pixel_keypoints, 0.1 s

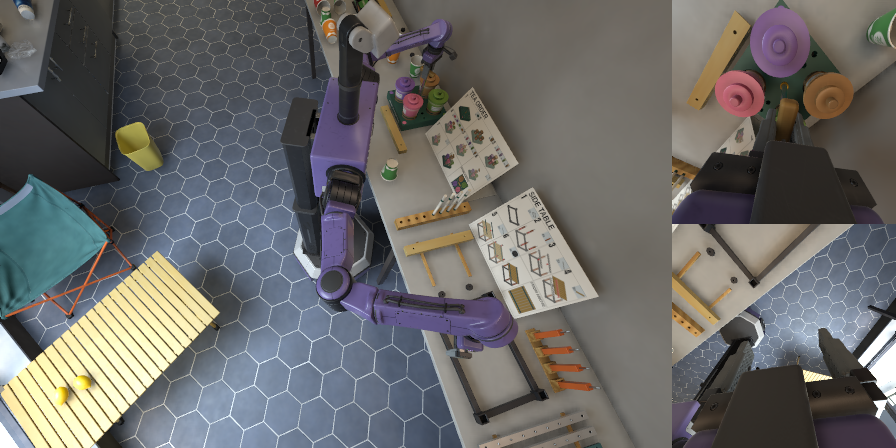R 300 275 788, 0 41 91, -17 90 -40, 94. L 429 -707 1455, 0 41 91, 69 -66 30, 24. Base. Camera 1264, 0 -41 -91

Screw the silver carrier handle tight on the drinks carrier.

R633651500616625500614694500 L596241499591273498587278501 B500500500
